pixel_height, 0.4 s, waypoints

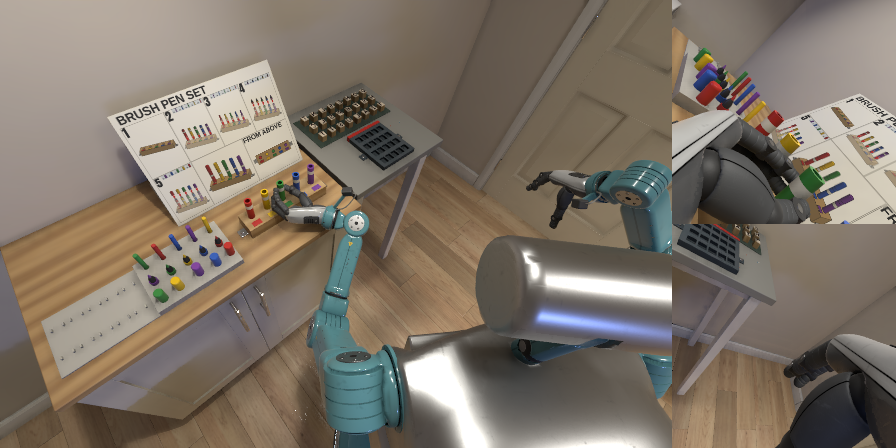R 557 602 492, 0 100 0, -10 0 99, 96, tips 15 -12 123, 21 106 124, 4 106 125. L -108 668 559, -61 -1 79, 79 0 61, 13, tips 16 -33 124, 22 -60 125, 5 -60 125. Base. Camera 742, 5 82 56, 100 -6 0

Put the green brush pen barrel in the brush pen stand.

L281190074500500500503t500502500i500498500m500498500 B500500500
